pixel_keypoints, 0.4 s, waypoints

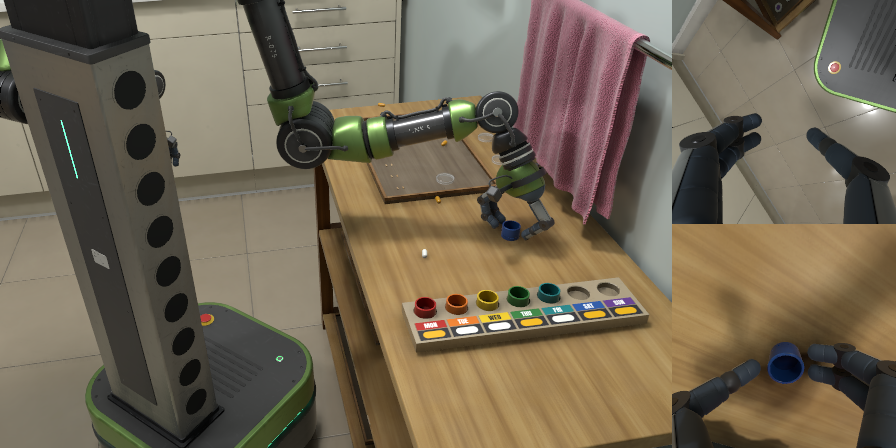R 334 15 1242, 0 82 57, -69 -41 59, 45, tips 0 -32 129, 12 31 130, -12 31 131. L -438 -138 1660, 18 61 77, -42 76 -50, 49, tips 0 34 146, 12 -33 147, -12 -33 147. Base. Camera 1482, -3 -83 -55

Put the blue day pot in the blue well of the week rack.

R683429500684519503662502498t500507500i500493500m500493500 L309368500320435499337402501t500500500i500500500m500500500 B500500500
